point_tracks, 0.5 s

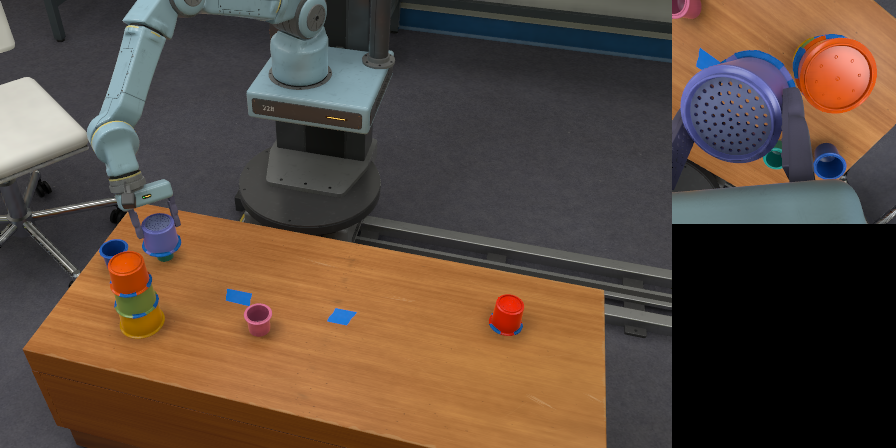R -389 15 1420, 21 93 29, -87 32 -39, 65. Base. Camera 1582, 0 -75 -66
0: (123.5, 173.5, 1.386)
1: (161.8, 223.8, 1.436)
2: (120.6, 237.4, 1.404)
base: (0.000, 0.000, 0.000)

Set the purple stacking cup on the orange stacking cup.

0: (95.5, 184.2, 1.369)
1: (131.0, 237.3, 1.418)
2: (88.6, 248.7, 1.381)
